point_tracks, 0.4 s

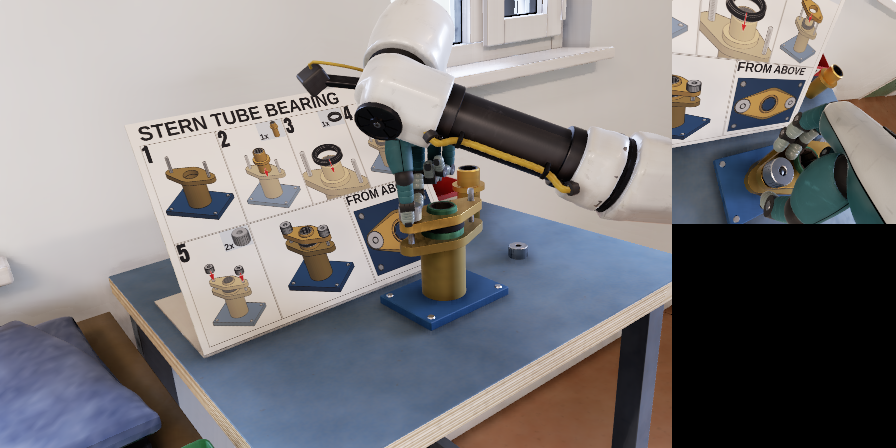R 90 -21 726, 8 94 34, 18 -35 92, 41, tips 15 19 124, 24 74 125, 7 75 125, -10 40 66, -21 39 60. Base. Camera 383, -9 -93 -34
0: (404.8, 107.0, 0.685)
1: (406.8, 214.4, 0.698)
2: (410.3, 198.1, 0.754)
3: (0.015, 0.019, 0.124)
4: (0.024, 0.074, 0.125)
5: (0.007, 0.075, 0.125)
6: (-0.010, 0.040, 0.066)
7: (-0.021, 0.039, 0.060)
base: (0.000, 0.000, 0.000)

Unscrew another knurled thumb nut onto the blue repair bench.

0: (404.2, 106.5, 0.685)
1: (406.4, 212.7, 0.702)
2: (410.3, 198.6, 0.750)
3: (0.015, 0.023, 0.124)
4: (0.024, 0.069, 0.125)
5: (0.007, 0.071, 0.125)
